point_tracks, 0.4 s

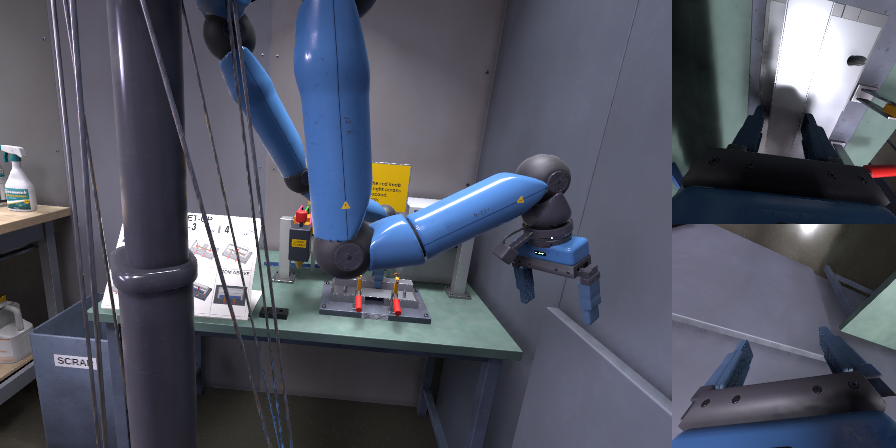R 378 137 591, 28 92 27, -46 -12 88, 94. L 138 190 1163, -8 97 24, -4 24 -97, 52. Base. Camera 528, 8 -97 -25
0: (547.8, 239.0, 0.558)
1: (592.8, 314.3, 0.541)
2: (524.1, 292.8, 0.641)
10: (379.9, 245.5, 1.133)
11: (376.7, 283.7, 1.128)
12: (375.1, 275.2, 1.197)
base: (0.000, 0.000, 0.000)

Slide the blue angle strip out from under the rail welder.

0: (547.7, 238.9, 0.558)
1: (592.7, 314.2, 0.541)
2: (524.0, 292.7, 0.641)
10: (372.4, 225.8, 1.119)
11: (370.5, 264.4, 1.117)
12: (369.1, 256.3, 1.186)
